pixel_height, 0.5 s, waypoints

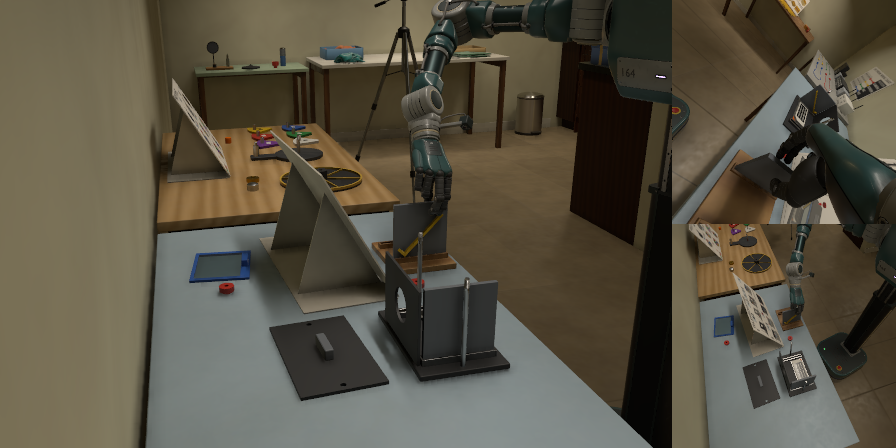R 195 441 1349, -14 99 -3, 24 0 -97, 28, tips 15 25 124, 23 67 126, 6 68 125, -10 40 66, -22 39 60. Base. Camera 575, -1 33 94, 100 2 0

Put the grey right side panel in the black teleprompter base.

R431205134500500500482t500509500i500488500m500490500r500500499l500500500 B500500500
